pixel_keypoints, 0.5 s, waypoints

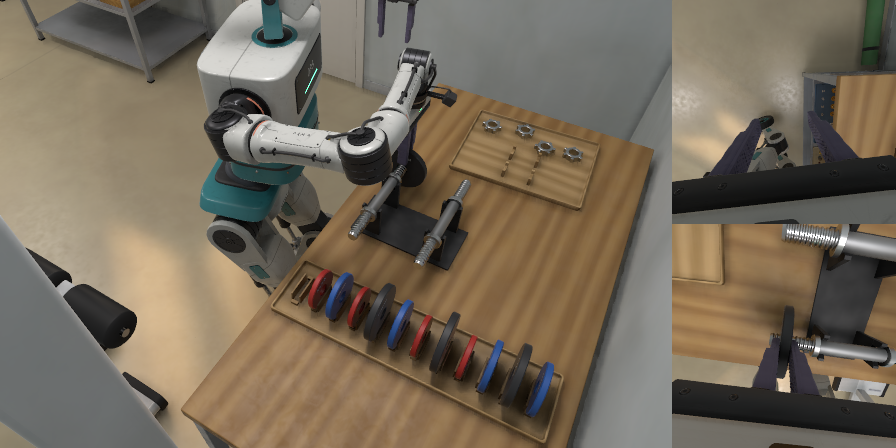R 171 -168 1282, 2 65 76, -51 66 -55, 15. L 179 -581 1588, 1 65 76, 91 30 -28, 75. Base. Camera 988, -1 -65 -76

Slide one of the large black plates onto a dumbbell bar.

R570343491567398488563404495 L560160500571222500543212500 B500500500
